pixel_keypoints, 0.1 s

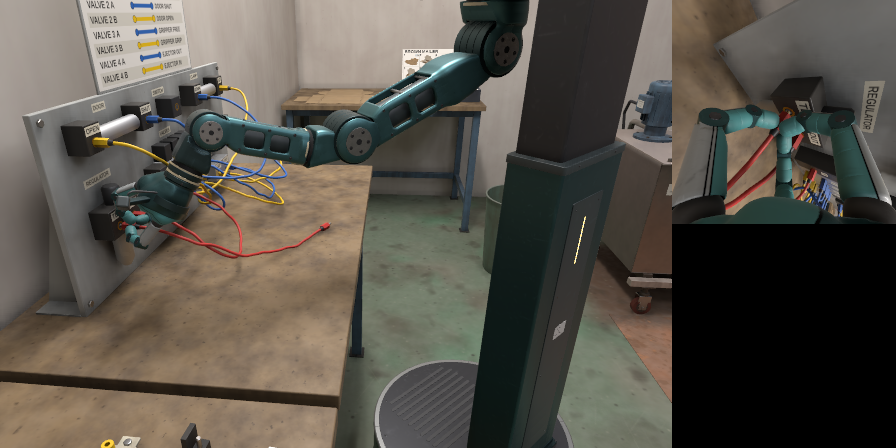R -381 1 849, -77 42 47, -18 -86 47, 7, tips 0 -15 137, 3 2 131, -14 8 137. Base. Camera 1290, -2 -91 -42

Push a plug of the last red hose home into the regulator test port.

R331455501292510499292487502t500498500i502501500m498501500 B500500500
